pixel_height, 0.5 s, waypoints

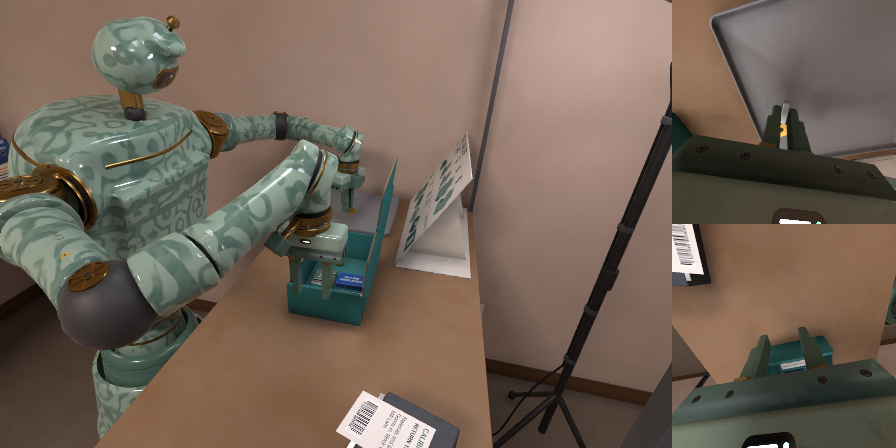R -39 397 509, 0 100 1, -96 0 26, 40. L 38 509 1063, 1 100 0, 67 0 75, 10. Base. Camera 565, 0 47 88, 100 0 0

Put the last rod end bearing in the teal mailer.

R311287168 L347190109500500500490
